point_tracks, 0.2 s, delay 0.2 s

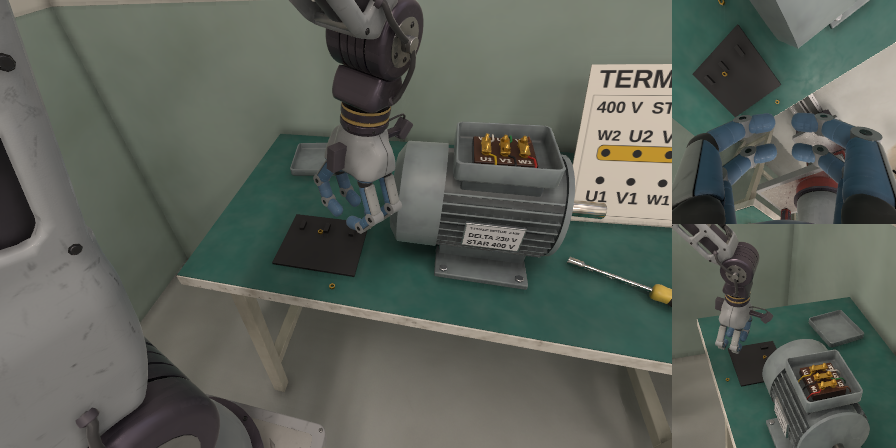R 26 -12 535, -5 73 68, 66 54 -53, 15, tips 19 -16 131, 18 16 130, -18 16 130, -18 -16 131. Base. Camera 535, -7 -73 -68
0: (360.3, 145.0, 0.453)
1: (344.4, 208.8, 0.544)
2: (360.4, 221.0, 0.526)
3: (0.019, -0.016, 0.131)
4: (0.018, 0.016, 0.130)
5: (-0.018, 0.016, 0.130)
6: (-0.018, -0.016, 0.131)
base: (0.000, 0.000, 0.000)

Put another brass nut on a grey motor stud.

0: (336.9, 182.7, 0.486)
1: (327.2, 240.4, 0.573)
2: (346.1, 248.6, 0.559)
